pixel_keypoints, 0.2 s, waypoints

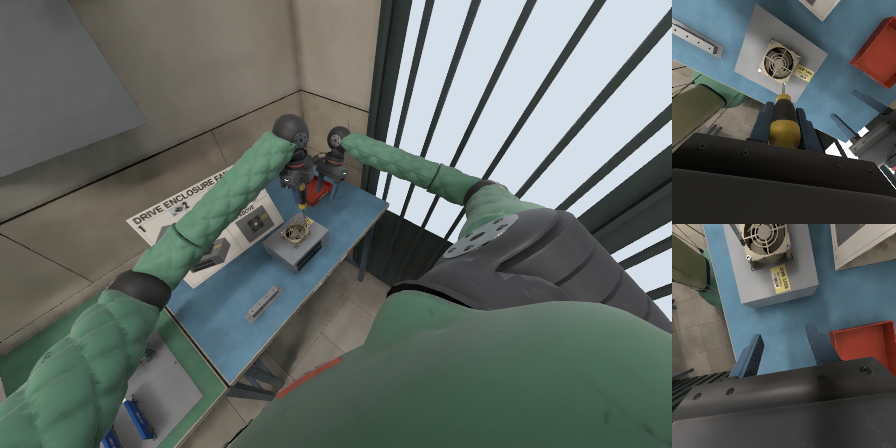R -42 -122 886, -26 83 49, -79 -48 39, 60. L -110 -88 709, 0 64 77, 37 -71 59, 29. Base. Head -38 50. Camera 769, 0 -64 -77

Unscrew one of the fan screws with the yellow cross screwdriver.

R494409500494459499479446499 L457410495464455485461461509 B500500495
